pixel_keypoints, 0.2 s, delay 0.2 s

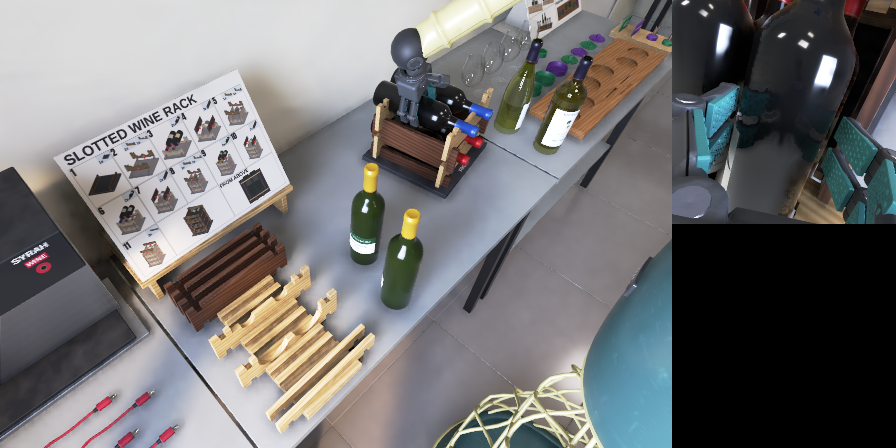R 223 -318 1184, 25 30 92, -53 84 -13, 83. Base. Camera 1708, 0 -63 -77

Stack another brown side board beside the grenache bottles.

R564265427576298431563324436 B500500500
